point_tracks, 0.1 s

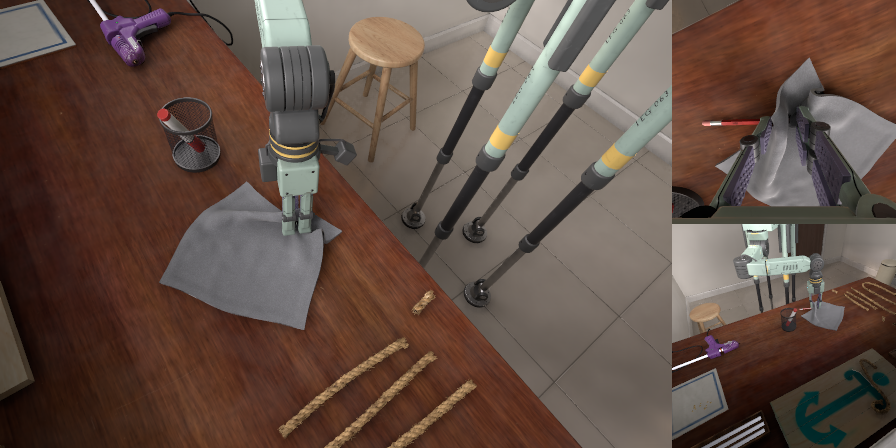R -67 -15 637, -8 60 80, 23 79 -57, 30. Camera 1312, 10 -53 -84
0: (293.4, 159.7, 0.541)
1: (291.0, 201.8, 0.651)
2: (296.2, 226.1, 0.623)

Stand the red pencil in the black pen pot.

0: (293.4, 162.0, 0.542)
1: (291.4, 206.0, 0.649)
2: (296.0, 227.1, 0.624)
